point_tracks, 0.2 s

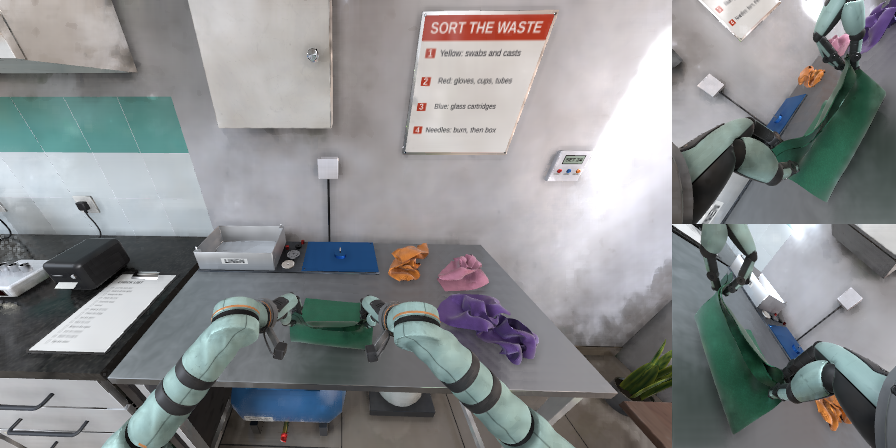R 75 244 559, -9 74 67, -35 -65 67, 0, tips 13 32 106, 18 44 106, 4 43 106. L -104 238 562, 10 73 67, -40 65 -65, 0, tips 14 -33 104, 19 -45 105, 4 -46 105. Base. Head 2 27. Camera 600, 0 -87 -50
0: (375.3, 295.6, 0.479)
1: (367.0, 324.3, 0.553)
2: (363.4, 316.8, 0.566)
3: (0.013, 0.032, 0.106)
4: (0.018, 0.044, 0.106)
5: (0.004, 0.043, 0.106)
10: (280.9, 293.1, 0.481)
11: (291.4, 321.7, 0.555)
12: (295.6, 314.3, 0.568)
13: (0.014, -0.033, 0.104)
14: (0.019, -0.045, 0.105)
15: (0.004, -0.046, 0.105)
base: (0.000, 0.000, 0.000)
head: (0.026, 0.473)

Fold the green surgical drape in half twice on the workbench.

0: (371.7, 282.4, 0.503)
1: (366.2, 314.7, 0.570)
2: (362.7, 307.9, 0.584)
3: (0.015, 0.056, 0.096)
4: (0.016, 0.028, 0.099)
5: (0.004, 0.035, 0.102)
10: (285.4, 280.0, 0.505)
11: (292.9, 312.2, 0.573)
12: (297.0, 305.6, 0.587)
13: (0.014, -0.048, 0.098)
14: (0.017, -0.035, 0.101)
15: (0.004, -0.040, 0.102)
